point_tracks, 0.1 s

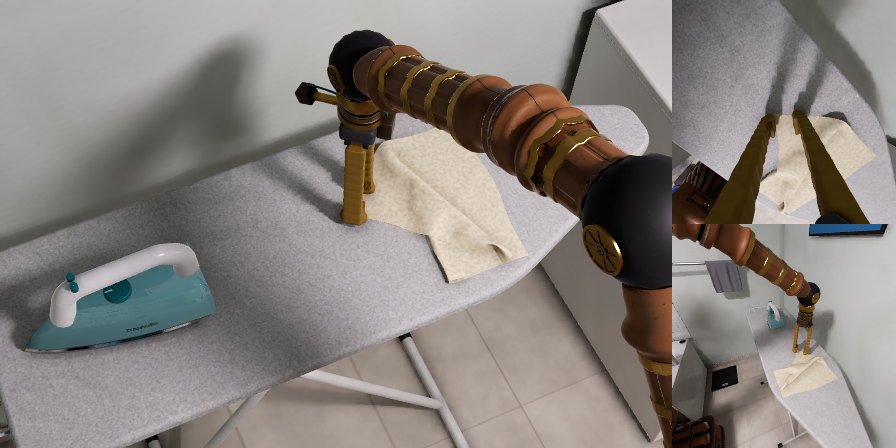R 34 -42 1768, -1 53 85, 24 -82 52, 36. Camera 2385, 0 -53 -85
0: (358.9, 151.8, 1.666)
1: (352.7, 210.7, 1.754)
2: (360.8, 182.0, 1.783)

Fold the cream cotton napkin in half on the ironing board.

0: (358.5, 152.8, 1.667)
1: (352.6, 211.3, 1.755)
2: (360.7, 182.4, 1.784)
